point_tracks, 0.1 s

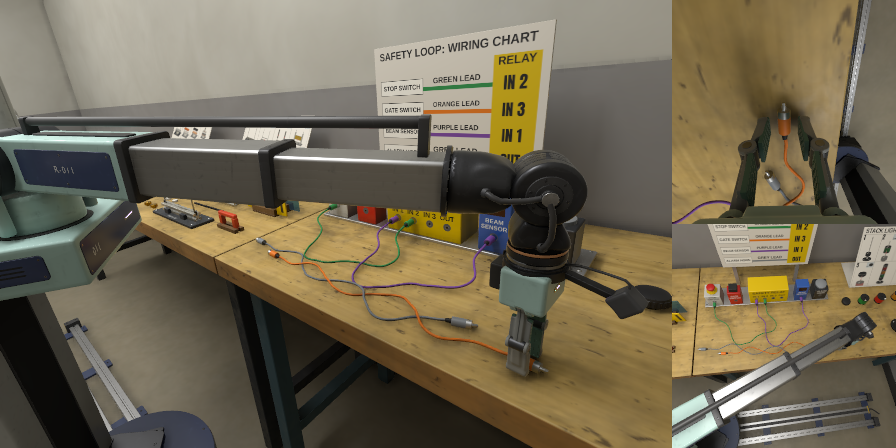R 249 170 484, 10 92 37, -72 32 -61, 32. Base. Camera 381, -10 -92 -37
0: (532.9, 272.1, 0.440)
1: (531.9, 341.5, 0.500)
2: (515.7, 362.8, 0.468)
base: (0.000, 0.000, 0.000)

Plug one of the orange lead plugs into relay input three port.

0: (532.9, 275.8, 0.442)
1: (531.9, 344.4, 0.502)
2: (515.9, 366.0, 0.470)
